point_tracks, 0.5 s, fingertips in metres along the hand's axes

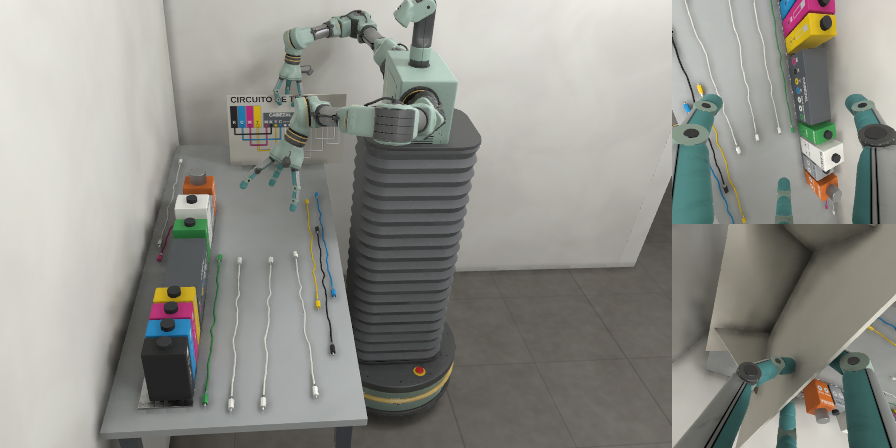R -192 -478 2310, -18 87 47, 10 49 -87, 31, tips 0 7 141, 25 19 147, -24 21 147. L -179 -90 1615, -45 84 31, -76 -18 -62, 142, tips 0 82 147, 71 -41 147, -71 -41 147. Base. Camera 1181, 4 -83 -56
0: (290.0, 69.4, 2.254)
1: (285.4, 97.9, 2.332)
2: (285.7, 102.0, 2.288)
3 thumb: (0.000, 0.007, 0.141)
4 index: (0.025, 0.019, 0.147)
5 middle: (-0.024, 0.021, 0.147)
10: (287.8, 151.1, 1.578)
11: (243.5, 183.5, 1.564)
12: (293.3, 196.0, 1.665)
13 thumb: (0.000, 0.082, 0.147)
14 index: (0.071, -0.041, 0.147)
15 middle: (-0.071, -0.041, 0.147)
base: (0.000, 0.000, 0.000)

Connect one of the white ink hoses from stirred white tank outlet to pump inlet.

0: (289.5, 67.7, 2.292)
1: (285.4, 96.0, 2.368)
2: (285.5, 99.5, 2.328)
3 thumb: (0.000, 0.023, 0.127)
4 index: (0.020, -0.002, 0.143)
5 middle: (-0.019, -0.001, 0.142)
10: (287.5, 151.0, 1.578)
11: (243.3, 183.4, 1.565)
12: (293.0, 195.9, 1.666)
